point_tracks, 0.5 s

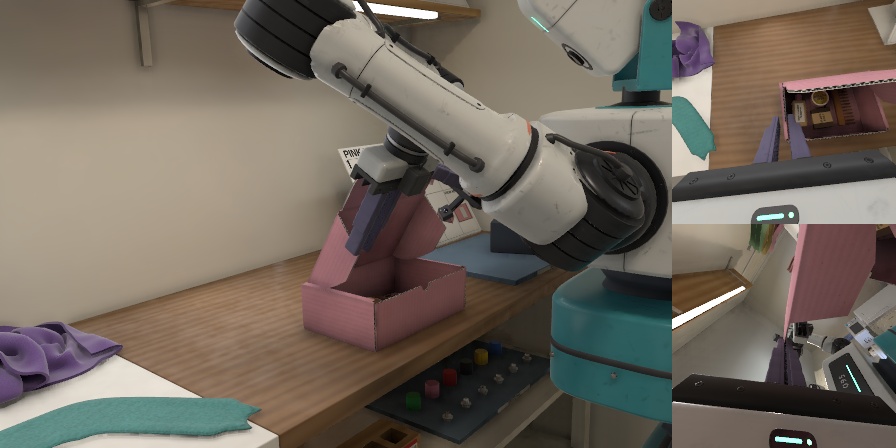R 170 -94 1069, -56 -8 -82, 62 62 -48, 2. L 37 29 921, -34 77 53, 68 -19 71, 16. Base. Camera 380, -4 -98 -20
0: (458.9, 178.5, 1.168)
1: (427.6, 165.6, 1.074)
2: (436.3, 172.7, 1.064)
10: (390.3, 177.5, 0.857)
11: (367.0, 239.7, 0.933)
12: (351.4, 244.7, 0.908)
base: (0.000, 0.000, 0.000)

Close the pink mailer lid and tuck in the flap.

0: (458.7, 178.6, 1.168)
1: (428.0, 166.0, 1.074)
2: (436.0, 172.5, 1.064)
10: (366.8, 156.2, 0.822)
11: (350.1, 229.4, 0.887)
12: (335.9, 233.1, 0.867)
